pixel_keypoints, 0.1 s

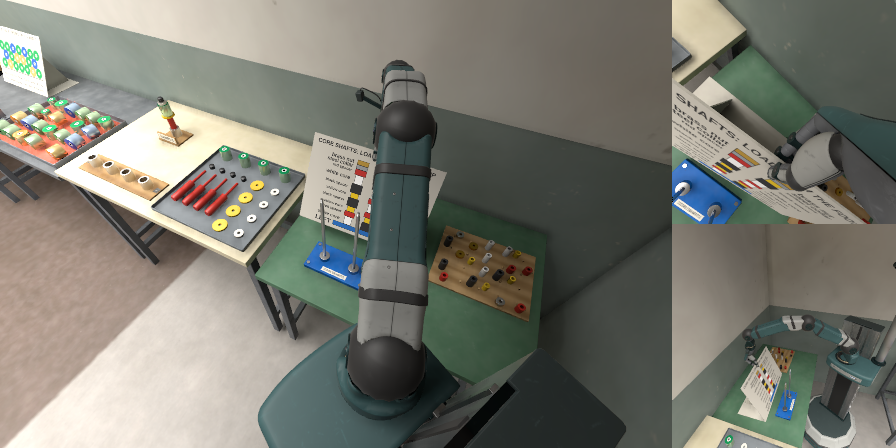R 124 -206 927, -27 92 29, 36 -18 91, 0, tips 15 38 124, 22 49 125, 5 51 125. Base. Head -36 52. Camera 1645, 0 -62 -78

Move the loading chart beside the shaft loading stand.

R545350534531407533533408532t505533483i497477488m500491495 B500500500
